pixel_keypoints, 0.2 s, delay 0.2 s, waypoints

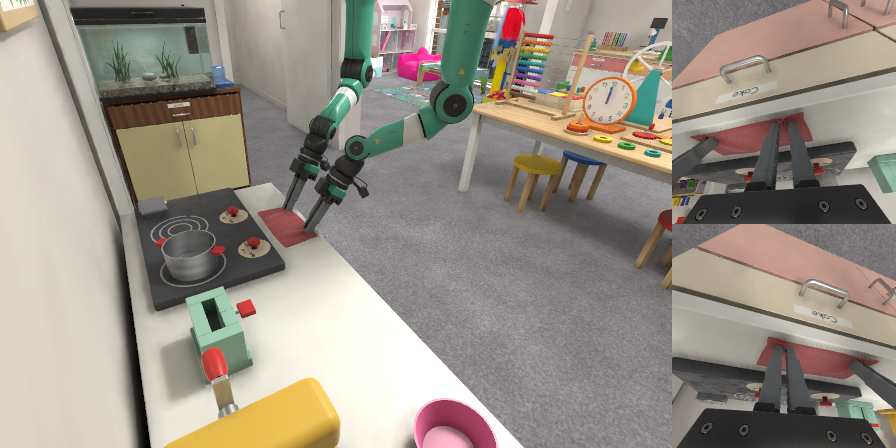R -140 -53 1068, -42 90 12, 68 40 -62, 6. L -72 7 974, -53 80 28, 33 50 -80, 13. Base. Camera 540, 1 -85 -53

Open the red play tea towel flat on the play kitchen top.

R470418497452471494455475500 L495446506473504511470499500 B500500500
